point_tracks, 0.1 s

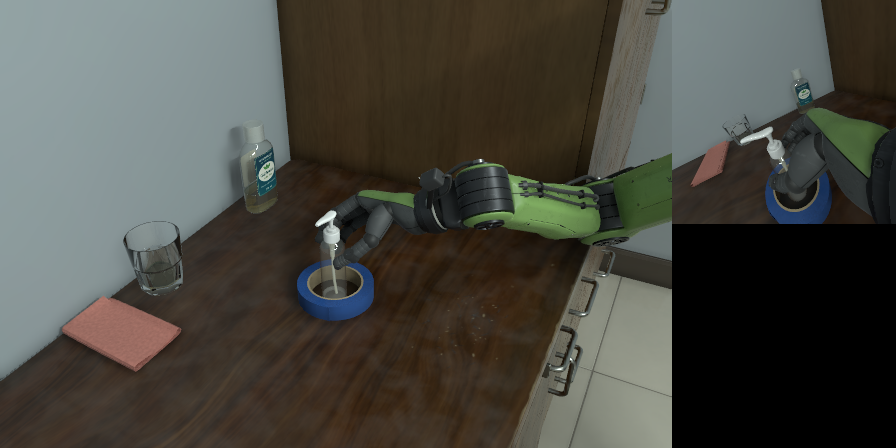R -3 35 885, -73 68 10, -39 -52 76, 42, tips 16 19 125, 21 75 125, 4 77 125, -13 72 121. Camera 596, -4 -84 -55
0: (395.7, 189.2, 0.873)
1: (341.7, 260.3, 0.861)
2: (324.5, 235.8, 0.908)
3: (0.016, 0.019, 0.125)
4: (0.021, 0.075, 0.125)
5: (0.004, 0.077, 0.125)
6: (-0.013, 0.072, 0.121)

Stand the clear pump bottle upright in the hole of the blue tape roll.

0: (403.9, 177.6, 0.861)
1: (352.1, 256.1, 0.834)
2: (326.4, 216.1, 0.915)
3: (0.015, -0.006, 0.125)
4: (0.021, 0.100, 0.125)
5: (0.004, 0.101, 0.125)
6: (-0.013, 0.095, 0.122)
